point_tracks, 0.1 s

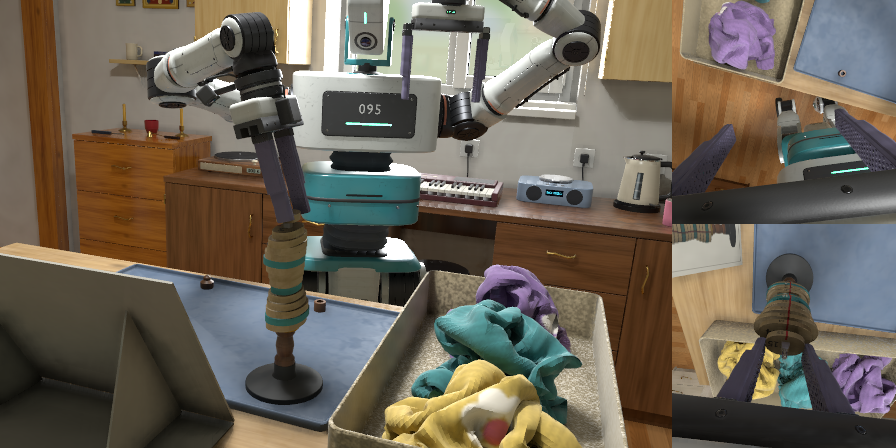R -64 -21 938, 25 96 13, 37 -22 90, 47. L 204 -251 1229, -4 97 25, -100 -2 -8, 128. Base. Camera 514, 4 -97 -25
0: (270.9, 129.6, 0.922)
1: (281.9, 213.5, 0.908)
2: (301.3, 204.5, 0.968)
10: (445.3, 29.3, 1.199)
11: (402.3, 92.3, 1.223)
12: (477.1, 95.3, 1.235)
base: (0.000, 0.000, 0.000)

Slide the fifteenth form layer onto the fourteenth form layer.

0: (270.8, 135.1, 0.925)
1: (283.0, 218.3, 0.914)
2: (300.0, 210.1, 0.967)
10: (445.3, 29.3, 1.199)
11: (402.2, 92.3, 1.223)
12: (477.1, 95.3, 1.235)
